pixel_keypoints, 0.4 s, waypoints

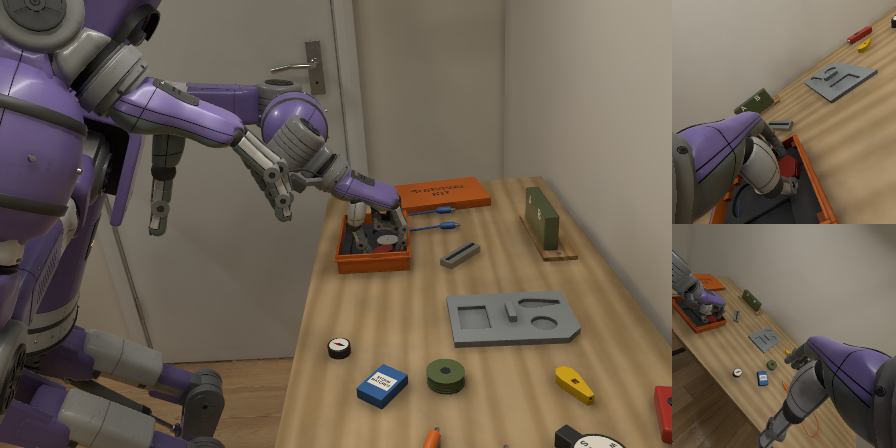R -113 -11 545, 11 91 41, 97 -18 14, 96, tips 15 -12 123, 21 106 124, 4 106 125, -13 107 122. L 79 38 928, 21 89 40, -98 17 14, 22, tips 16 -21 124, 15 -71 126, 7 -44 63, -10 -43 56. Base. Camera 451, -11 -91 -41

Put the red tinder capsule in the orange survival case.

L537421493532525494560520495t500500500i500500500m500501504r500501504
